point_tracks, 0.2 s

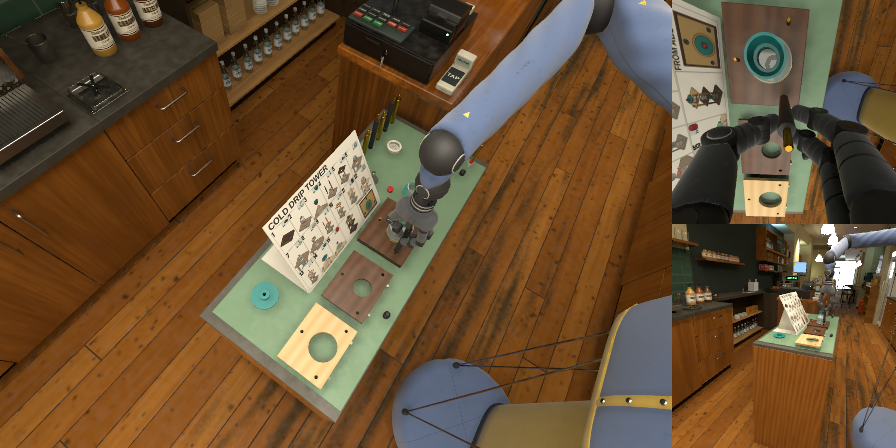R 199 32 1013, -6 47 88, 82 52 -22, 6, tips 0 -16 176, 15 18 178, -15 8 176. Base. Camera 1910, 8 -47 -88
0: (414.7, 213.8, 0.907)
1: (400.0, 231.9, 1.015)
2: (407.8, 236.6, 1.010)
3: (0.000, -0.016, 0.176)
4: (0.015, 0.018, 0.178)
5: (-0.015, 0.008, 0.176)
base: (0.000, 0.000, 0.000)

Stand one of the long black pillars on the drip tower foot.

0: (414.5, 214.1, 0.908)
1: (400.8, 232.6, 1.016)
2: (406.8, 236.3, 1.012)
3: (0.000, -0.012, 0.175)
4: (0.015, 0.012, 0.176)
